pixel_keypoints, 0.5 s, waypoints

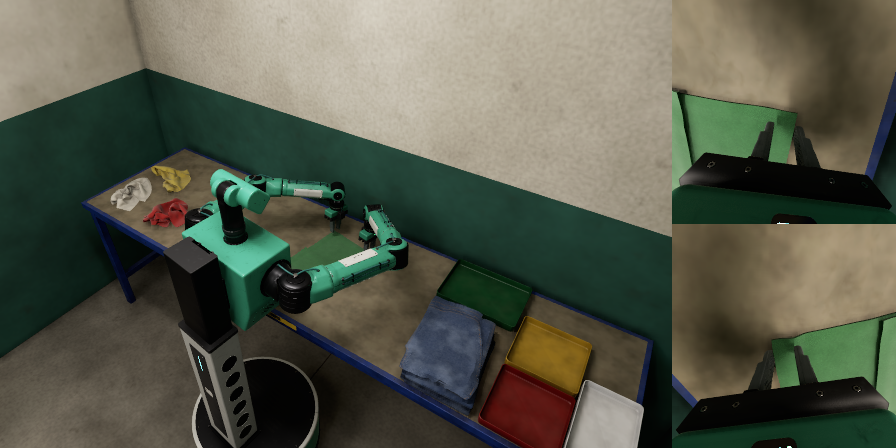R 151 119 2122, -5 81 59, -71 39 -59, 30. L -4 20 2247, -5 81 59, 71 -38 59, 30. Base. Camera 1470, 0 -78 -63

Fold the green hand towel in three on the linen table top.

R534511510535538509528545509 L499479508502507508495512508 B500500500
